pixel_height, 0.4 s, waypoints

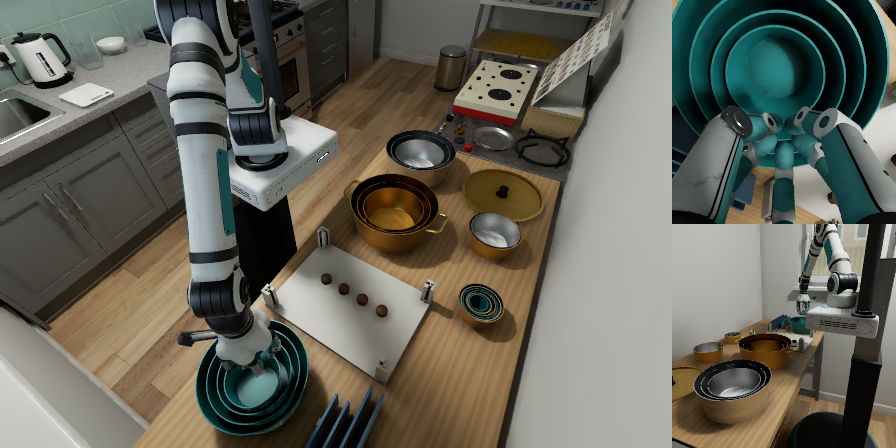R -186 683 265, 1 100 1, 72 -1 69, 15, tips 0 -15 147, 14 -4 146, 9 12 147, -9 12 147, -14 -5 146. Base. Camera 835, -2 74 67, 100 3 0

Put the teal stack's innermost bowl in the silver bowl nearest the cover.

R246368125500500501499t500500500i500500500m500500500r500500500l499500500 B500500500
